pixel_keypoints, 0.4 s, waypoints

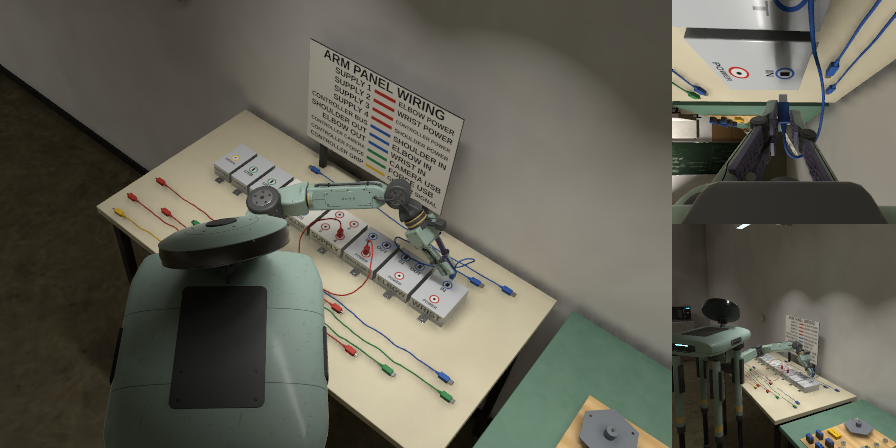R 306 116 1887, 57 80 19, 61 -57 55, 15. Base. Camera 1586, 6 -67 -74

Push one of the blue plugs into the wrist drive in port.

R582514510605568511608562507 B500500500
